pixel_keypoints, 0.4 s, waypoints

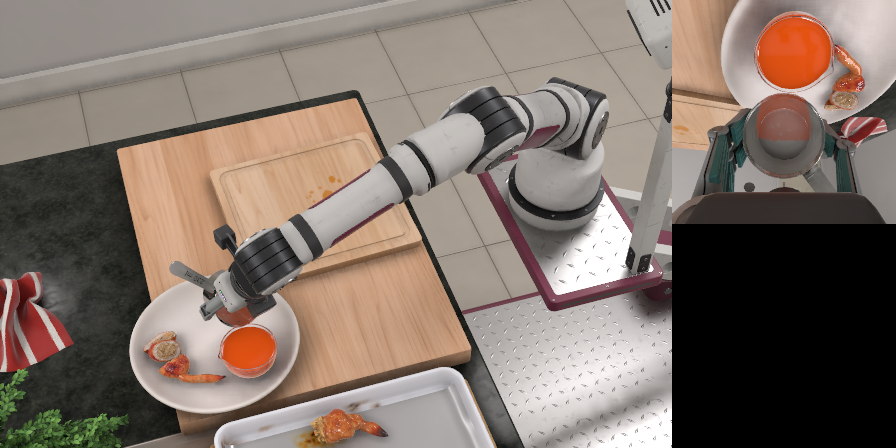R -153 111 1664, -27 26 93, -83 43 -36, 77. Camera 1445, -3 -67 -74

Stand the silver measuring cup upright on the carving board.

R431462548456519533411552538
